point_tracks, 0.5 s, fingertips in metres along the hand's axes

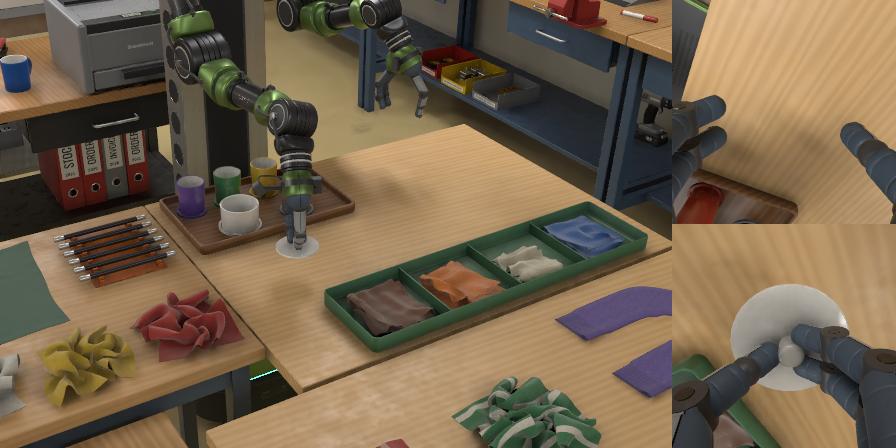R -75 30 1762, -1 87 50, -16 -49 85, 6, tips 0 -10 145, 12 13 146, -12 13 146. L 158 -282 2169, -1 87 50, 80 31 -51, 78, tips 0 48 145, 12 -47 146, -12 -47 146. Base. Camera 1003, 1 -86 -50
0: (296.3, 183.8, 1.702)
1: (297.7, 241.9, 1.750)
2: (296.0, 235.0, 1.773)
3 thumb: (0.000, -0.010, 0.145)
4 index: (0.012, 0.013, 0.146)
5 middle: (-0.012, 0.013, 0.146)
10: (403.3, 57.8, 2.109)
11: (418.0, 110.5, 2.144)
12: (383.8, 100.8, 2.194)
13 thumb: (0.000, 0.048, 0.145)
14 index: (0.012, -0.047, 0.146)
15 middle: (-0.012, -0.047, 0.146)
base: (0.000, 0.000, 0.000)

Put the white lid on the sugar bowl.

0: (270.1, 154.4, 1.750)
1: (271.8, 210.8, 1.802)
2: (270.8, 206.0, 1.819)
3 thumb: (0.000, -0.001, 0.141)
4 index: (0.012, 0.005, 0.143)
5 middle: (-0.012, 0.006, 0.143)
10: (403.3, 57.7, 2.109)
11: (418.1, 110.5, 2.144)
12: (383.7, 100.7, 2.194)
13 thumb: (0.000, 0.049, 0.145)
14 index: (0.012, -0.048, 0.146)
